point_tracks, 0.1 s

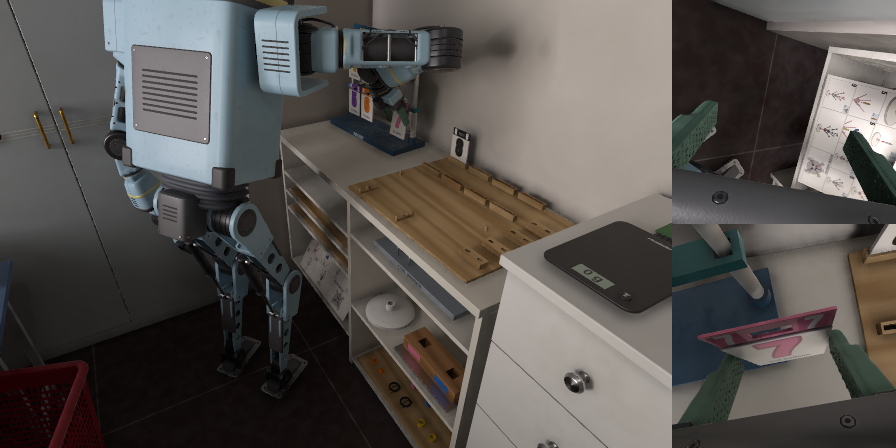R 204 -350 1467, 46 56 69, 53 45 -72, 74. L -508 72 1732, 47 45 76, 71 -71 -2, 110. Base. Camera 1435, -3 -84 -55
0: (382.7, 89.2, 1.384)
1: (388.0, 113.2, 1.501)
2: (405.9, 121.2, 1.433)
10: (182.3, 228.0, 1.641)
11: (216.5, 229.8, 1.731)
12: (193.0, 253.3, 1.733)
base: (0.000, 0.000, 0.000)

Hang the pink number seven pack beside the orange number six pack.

0: (373.8, 82.5, 1.415)
1: (379.6, 107.2, 1.528)
2: (395.1, 114.2, 1.468)
10: (182.2, 228.0, 1.641)
11: (216.4, 229.9, 1.731)
12: (193.0, 253.4, 1.733)
